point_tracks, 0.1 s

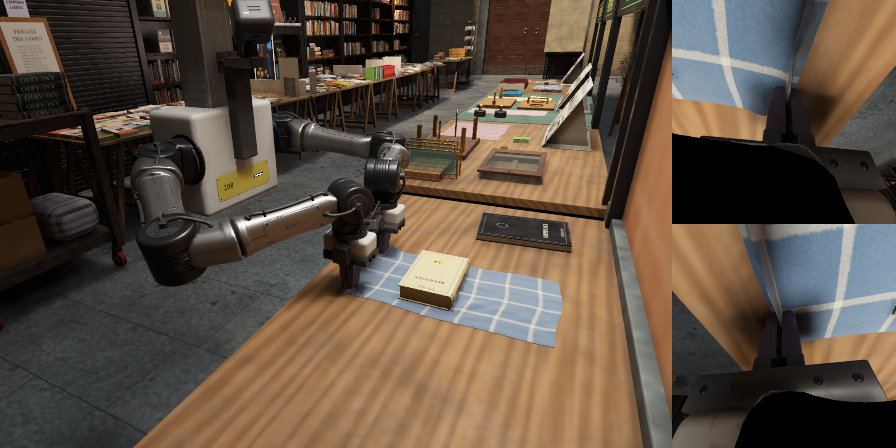R 30 113 881, 3 92 40, 88 17 -44, 3. L 107 51 1012, 3 91 40, -88 -17 44, 3. Camera 472, -3 -92 -40
0: (348.7, 224.5, 0.833)
1: (344.6, 276.7, 0.886)
2: (354.4, 279.1, 0.876)
10: (381.3, 197.1, 0.964)
11: (375.9, 243.8, 1.018)
12: (384.9, 245.6, 1.007)

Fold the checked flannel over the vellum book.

0: (348.3, 221.3, 0.831)
1: (344.6, 274.0, 0.882)
2: (353.4, 276.1, 0.874)
10: (380.5, 194.5, 0.962)
11: (374.8, 241.3, 1.016)
12: (384.8, 243.3, 1.005)
